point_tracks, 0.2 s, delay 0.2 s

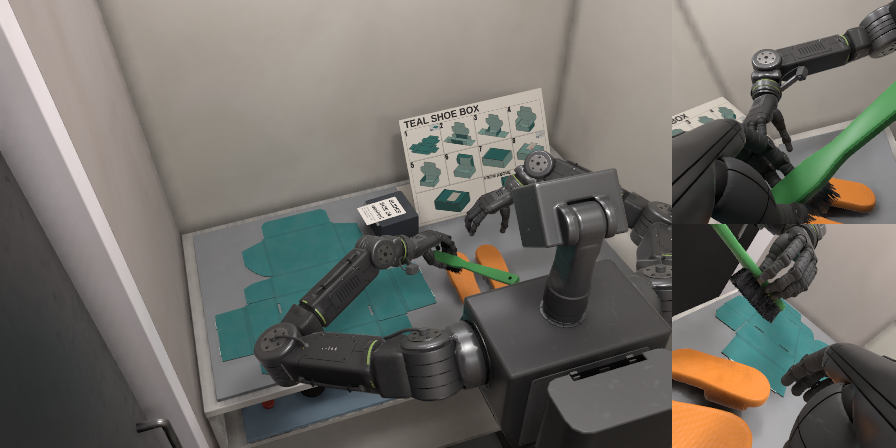R 374 15 1536, -10 81 58, -97 5 -23, 71, tips 13 -3 105, 17 81 105, 3 80 105, -11 81 102, -23 81 89. L 253 82 1421, 62 56 55, -56 81 -18, 21, tips 12 -26 105, 19 -59 105, 3 -59 104, -12 -58 102, -23 -56 91. Base. Camera 1203, -9 -74 -67
0: (498.6, 188.6, 1.466)
1: (503.1, 228.4, 1.546)
2: (469.4, 230.1, 1.526)
3: (0.013, -0.003, 0.105)
4: (0.017, 0.081, 0.105)
5: (0.003, 0.080, 0.105)
6: (-0.011, 0.081, 0.102)
7: (-0.023, 0.081, 0.089)
10: (417.1, 229.8, 1.355)
11: (441.0, 266.1, 1.417)
12: (450.4, 251.6, 1.425)
13: (0.012, -0.026, 0.105)
14: (0.019, -0.059, 0.105)
15: (0.003, -0.059, 0.104)
16: (-0.012, -0.058, 0.102)
17: (-0.023, -0.056, 0.091)
base: (0.000, 0.000, 0.000)

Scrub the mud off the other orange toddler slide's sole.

0: (498.2, 176.8, 1.477)
1: (499.3, 223.6, 1.538)
2: (464.7, 217.8, 1.524)
5: (0.003, 0.081, 0.105)
6: (-0.011, 0.082, 0.102)
7: (-0.023, 0.081, 0.090)
10: (397.9, 227.9, 1.374)
11: (432.9, 257.8, 1.425)
12: (436.9, 247.7, 1.431)
13: (0.015, -0.057, 0.090)
14: (0.017, -0.039, 0.098)
15: (0.003, -0.055, 0.103)
16: (-0.011, -0.052, 0.100)
17: (-0.023, -0.055, 0.091)
